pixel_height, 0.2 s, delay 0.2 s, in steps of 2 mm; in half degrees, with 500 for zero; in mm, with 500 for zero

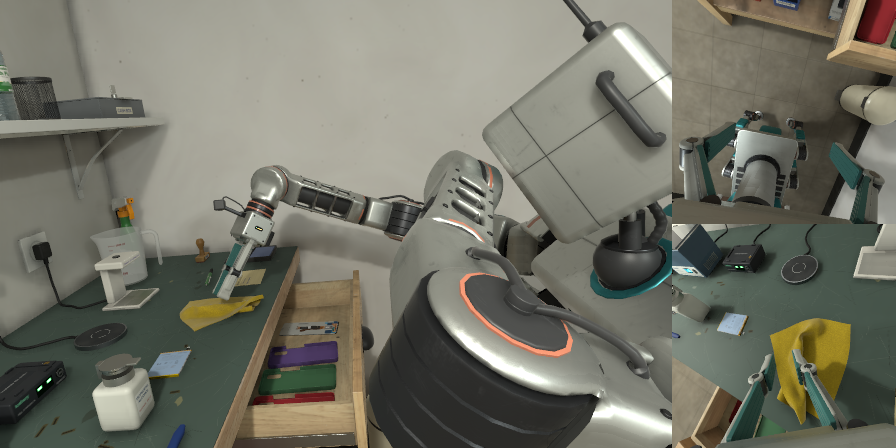R -283 347 866, -46 79 -41, -50 15 85, 30. L 163 368 532, 5 100 0, 4 0 100, 144. Camera 1266, -2 25 97, 100 10 0

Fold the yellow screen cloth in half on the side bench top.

R212293460509487516500 L473368449
